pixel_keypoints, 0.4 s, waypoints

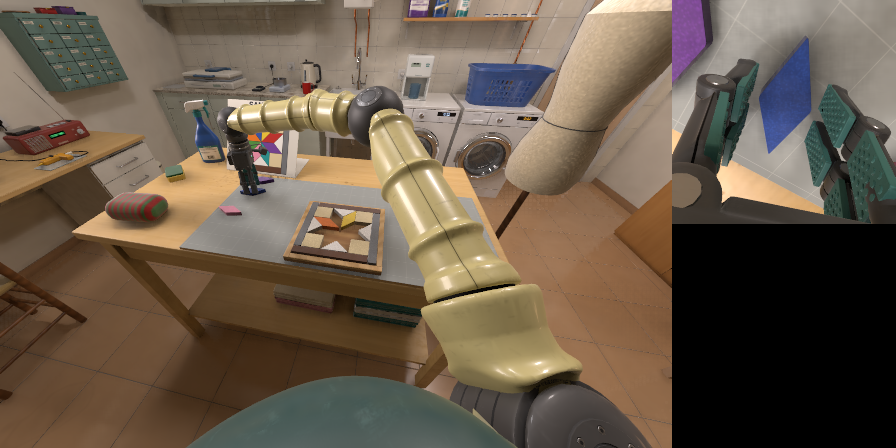R -324 -149 858, 0 75 66, 15 66 -74, 48. Base. Head -22 41. Camera 1361, 0 -75 -66

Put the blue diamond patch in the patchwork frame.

R406398505416436504414450505 B500500500
